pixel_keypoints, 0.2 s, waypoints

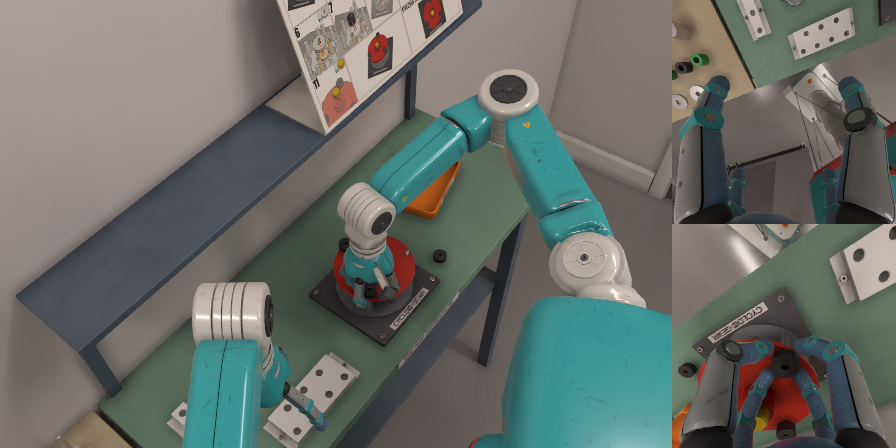R 60 118 1208, 6 65 76, -90 -29 32, 33, tips 0 -23 123, 23 0 123, 0 23 123, -24 0 123. L -89 228 831, 5 64 77, 27 -75 61, 126, tips 0 73 123, 73 0 123, 0 -73 123, -73 0 123. Camera 1100, -5 -64 -77

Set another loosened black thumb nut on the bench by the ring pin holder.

R531535500543612494522583505t500499500i500500500m500500500r500500500 L412704500
